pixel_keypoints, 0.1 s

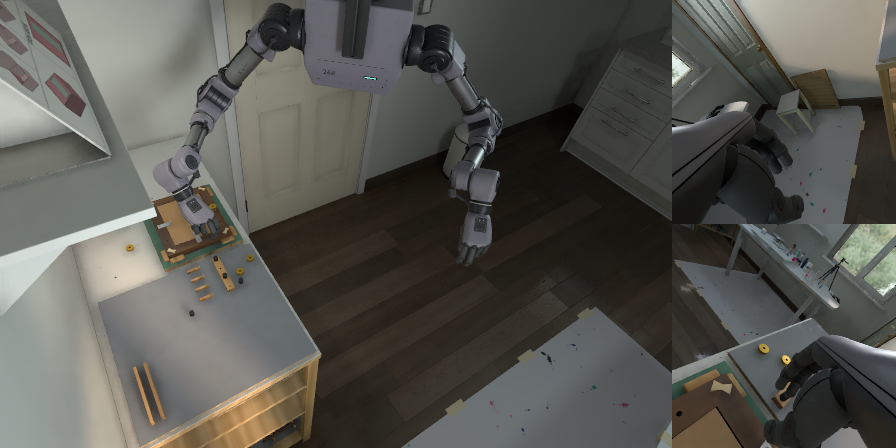R -416 22 1361, -5 69 72, 79 46 -39, 35, tips 15 22 124, 23 72 125, 5 72 125, -11 40 66, -27 38 59. L 370 88 1239, -9 68 73, 14 -72 68, 34, tips 15 -23 124, 23 -71 125, 5 -71 125, -11 -40 66, -27 -38 60. Base. Camera 1142, 8 -67 -73

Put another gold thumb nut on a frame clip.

R373482482373517481387525486t500500500i500500500m500500500r500500500l500500500 L636502499623532502624556497t500500500i500500500m500500499r500500500l500500499 B500500500
